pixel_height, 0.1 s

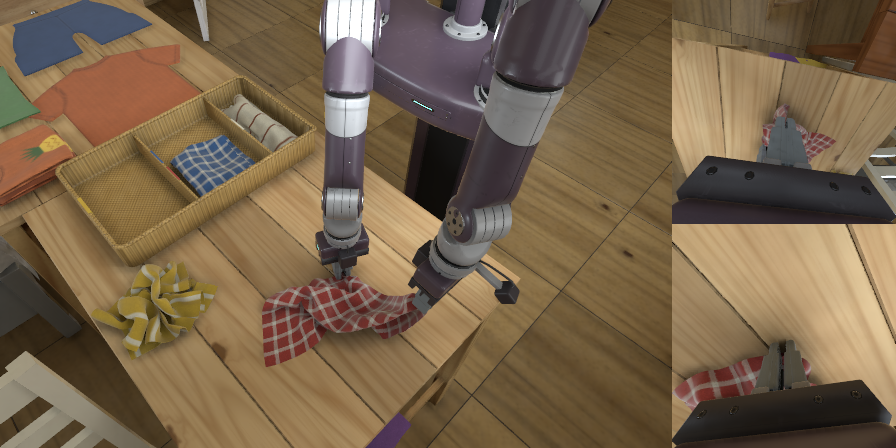R 8 818 505, 0 100 0, 96 0 29, 9. L 141 672 354, -16 99 -1, -71 -12 -69, 2. Base. Camera 831, 0 79 61, 100 1 0

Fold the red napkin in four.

R340270011500500500498 L423301159500500500501 B500500500
